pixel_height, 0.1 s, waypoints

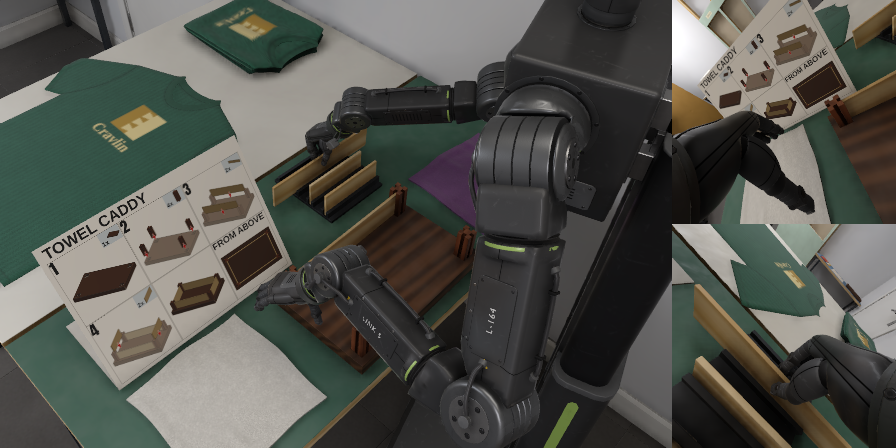R -30 1043 1147, 4 100 -3, -80 5 60, 3, tips 13 30 105, 18 46 106, 3 45 106, -11 43 103, -24 42 92. L -70 955 670, 0 100 0, 89 0 -46, 81, tips 13 11 103, 17 -88 105, 4 -90 105, -11 -90 102, -23 -88 86. Base. Camera 1106, 0 74 67, 100 0 0

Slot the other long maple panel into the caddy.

R319142113500500500498t500507498i500495499m500499500r501498499l500499500 L291308151t500499501i500499499m500501500r500500500l500500500 B500500500
